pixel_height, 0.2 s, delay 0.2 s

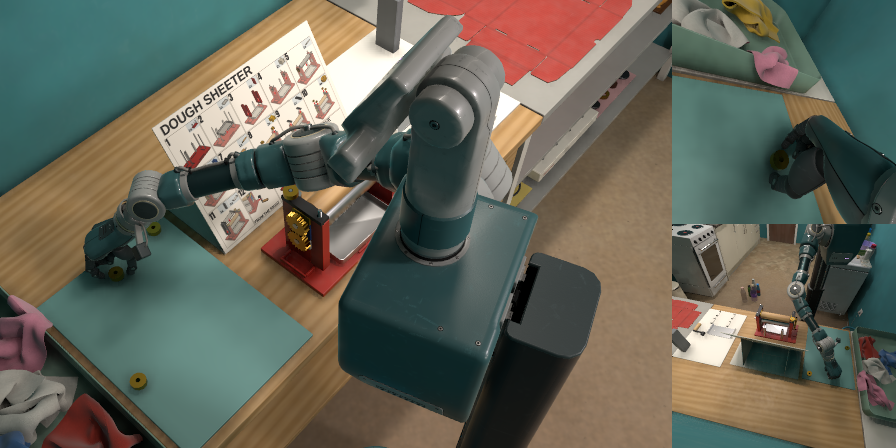R -430 1196 786, 0 100 -1, -99 0 -16, 25, tips 15 19 124, 15 75 125, 6 43 74, -10 40 66, -21 39 59. Base. Camera 1220, 0 80 60, 100 0 0

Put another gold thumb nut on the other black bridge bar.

R113271025500501500494t500502500i500492500m500500501r500500501l500500501 B500500500
